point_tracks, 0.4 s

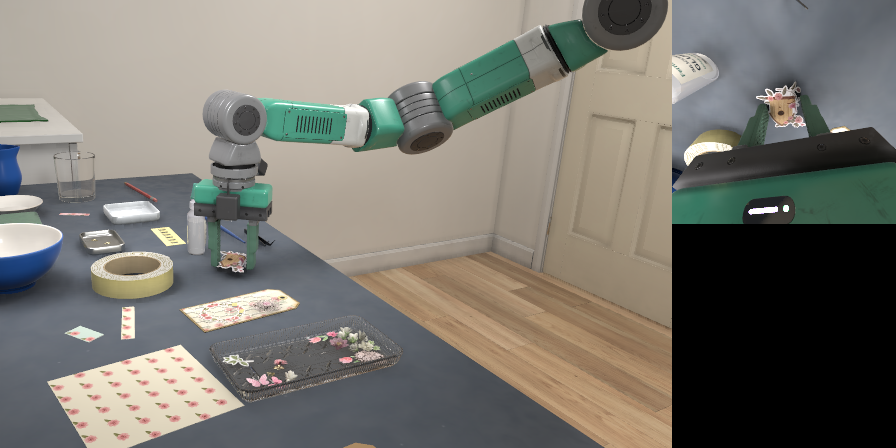R -161 55 991, -6 95 30, 99 8 -7, 45. Base. Camera 378, 6 -95 -30
0: (233.0, 183.9, 0.955)
1: (212.0, 256.4, 0.993)
2: (252.8, 259.9, 0.989)
base: (0.000, 0.000, 0.000)

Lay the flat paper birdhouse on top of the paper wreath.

0: (232.6, 176.3, 0.945)
1: (210.8, 250.9, 0.978)
2: (253.0, 252.1, 0.984)
